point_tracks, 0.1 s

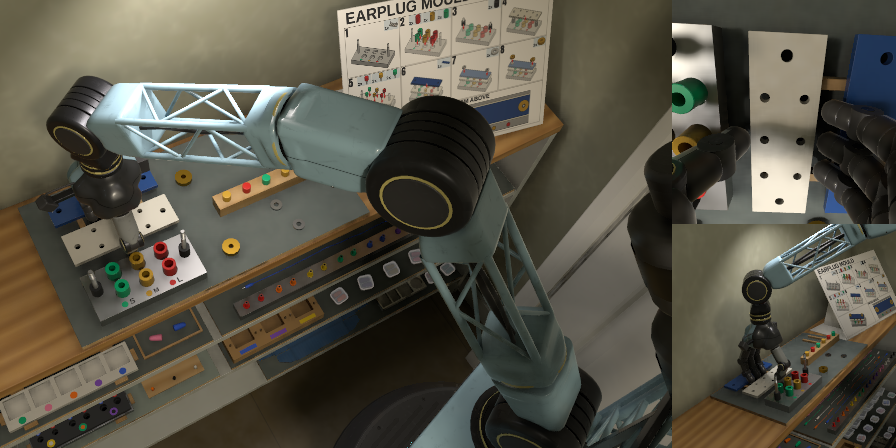R -354 -1 1184, -12 49 86, -52 -77 37, 58, tips 0 -42 175, 30 40 178, 0 40 178, -30 40 178. Camera 1108, 12 -49 -86
0: (106.7, 182.3, 1.081)
1: (127.5, 240.9, 1.170)
2: (108.1, 203.9, 1.199)
3: (0.000, -0.042, 0.175)
4: (0.030, 0.040, 0.178)
5: (0.000, 0.040, 0.178)
6: (-0.030, 0.040, 0.178)

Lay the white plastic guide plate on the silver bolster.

0: (105.0, 179.7, 1.084)
1: (127.1, 240.6, 1.172)
2: (105.6, 199.5, 1.204)
3: (0.000, -0.046, 0.175)
4: (0.030, 0.045, 0.178)
5: (0.000, 0.045, 0.178)
6: (-0.030, 0.043, 0.178)
